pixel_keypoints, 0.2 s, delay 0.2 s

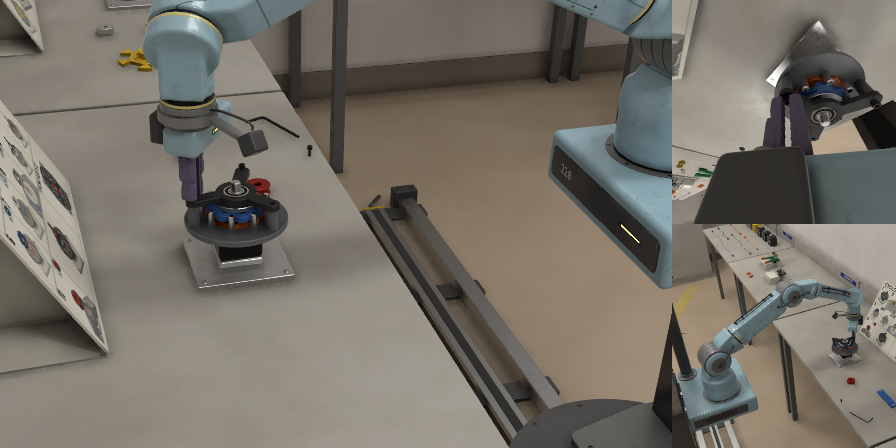R -172 -42 1332, -3 87 50, 33 -46 82, 6. Base. Camera 743, 2 -87 -49

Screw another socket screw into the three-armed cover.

R350307500346450503362442496
